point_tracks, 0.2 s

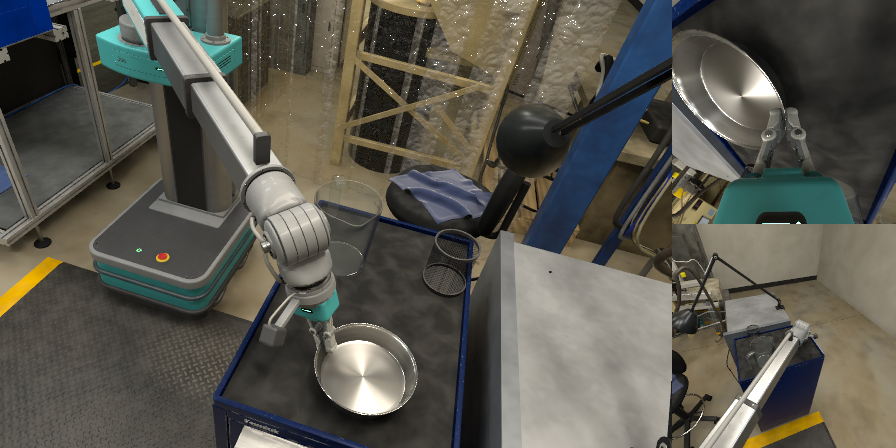R -15 179 688, 18 85 50, -86 -11 50, 3. Camera 609, 12 -76 -63
0: (308.2, 279.1, 0.628)
1: (331.5, 343.8, 0.682)
2: (318.4, 340.2, 0.694)

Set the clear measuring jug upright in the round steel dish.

0: (306.2, 277.6, 0.631)
1: (328.7, 342.0, 0.685)
2: (317.5, 338.9, 0.695)
